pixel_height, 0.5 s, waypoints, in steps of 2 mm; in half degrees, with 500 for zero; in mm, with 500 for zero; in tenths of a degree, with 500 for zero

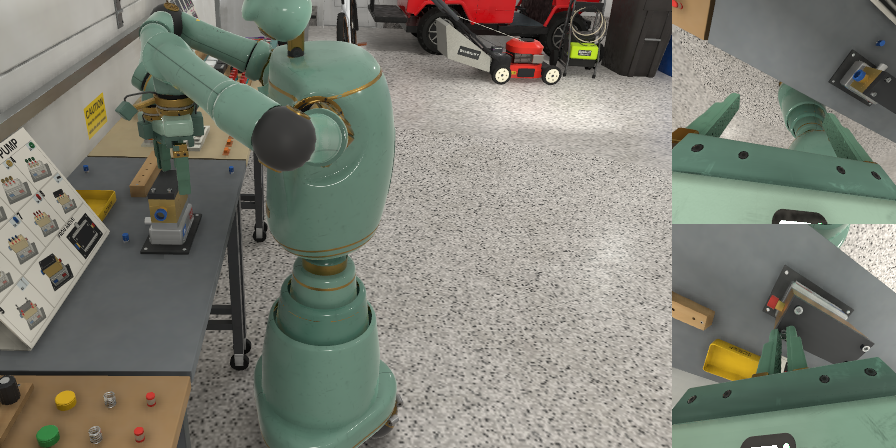R -390 556 1260, 1 100 2, 70 0 -71, 9. L -268 445 968, 0 100 0, -30 0 95, 110. Base. Camera 1567, 2 49 87, 100 -4 0

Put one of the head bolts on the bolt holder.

R163162507500500500498 L181173561 B500500500
